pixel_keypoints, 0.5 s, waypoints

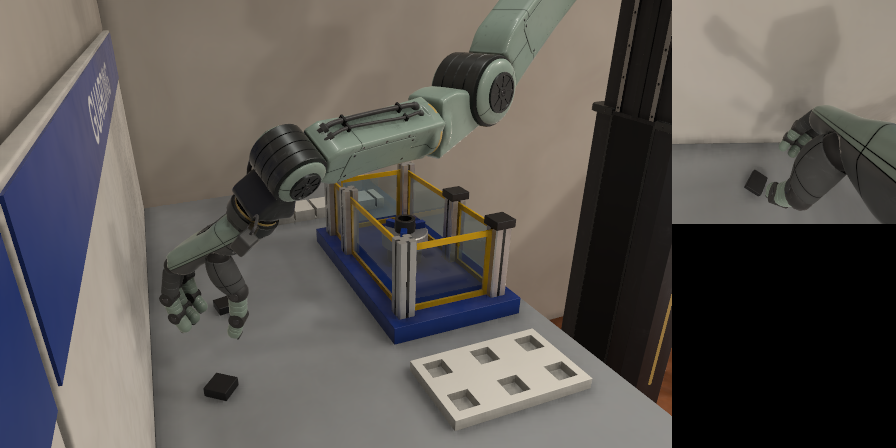R -171 134 721, 3 91 41, -95 -11 30, 53, tips 19 20 149, 27 92 150, 6 93 150, -16 92 145. Base. Camera 532, -4 -91 -41

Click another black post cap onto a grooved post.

R371612552405727549360711549t500500500i500500500r500501500 B500500500
